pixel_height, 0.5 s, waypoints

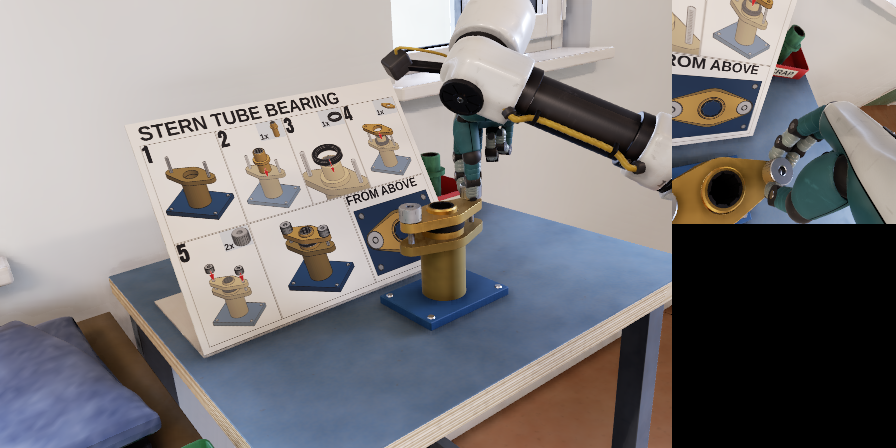R 155 236 747, -1 100 0, 13 0 99, 19, tips 15 28 124, 25 62 126, 6 63 125, -10 43 56, -22 42 51. Base. Camera 383, -3 34 94, 100 9 0

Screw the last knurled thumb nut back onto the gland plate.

R469184147500508500505t499497500i500503500m500504501r500500500l500500500 B500500500
